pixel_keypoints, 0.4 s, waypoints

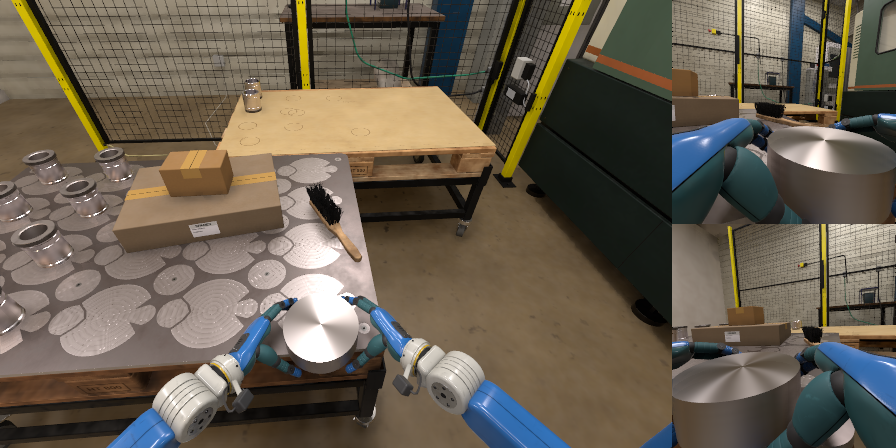R 23 229 630, -78 36 51, -7 -86 50, 96, tips 15 -18 120, 20 118 117, 4 109 124. L -82 236 625, 74 28 60, 8 86 -50, 96, tips 15 16 122, 21 -123 112, 4 -110 124. Base. Head -5 42. Camera 1183, 0 -74 -67

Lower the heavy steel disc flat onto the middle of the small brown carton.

R555646497507710497502622497t500514504i501502498m500499500 L411663501465713503463630499t500487503i500500500m500499499 B500500500
